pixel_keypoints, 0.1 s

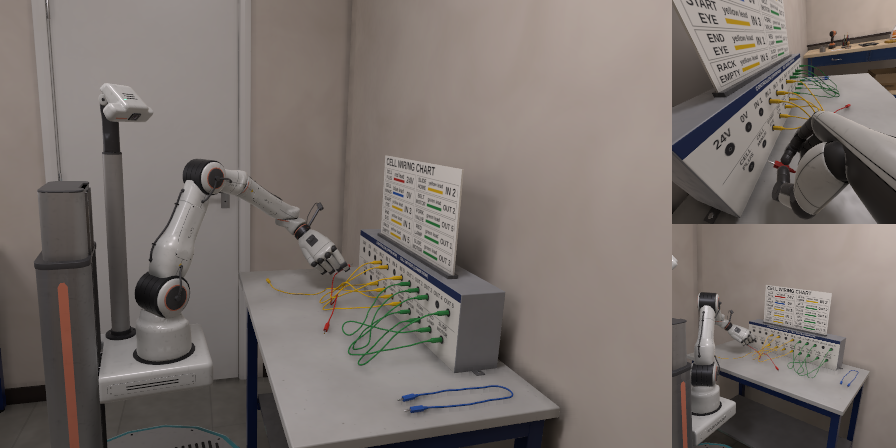R 36 164 1738, 62 70 35, 29 20 -94, 0, tips 24 53 155, 26 78 157, 9 64 89, -14 61 79, -31 59 72. Base. Camera 573, 4 -98 -20

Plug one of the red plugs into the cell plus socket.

R491539505512571505514575505t503521488i504480488m500500500r500500500l501500500 B500500500
